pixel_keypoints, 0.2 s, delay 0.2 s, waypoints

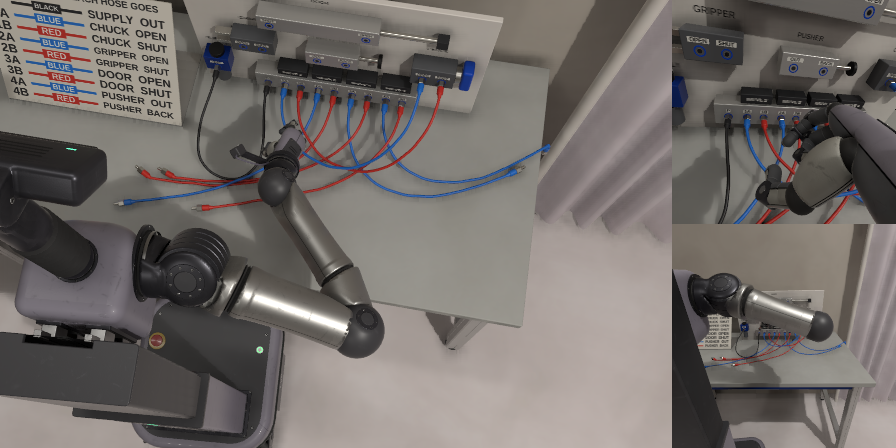R -123 -171 1435, -43 -15 89, 66 -73 19, 13, tips 14 21 90, 14 58 92, 6 36 62, -9 34 55. Base. Camera 2281, -2 -30 -95

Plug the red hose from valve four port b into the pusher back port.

R434392534404408527410391527t501500500i499499500m500501499r500500500 B500500500
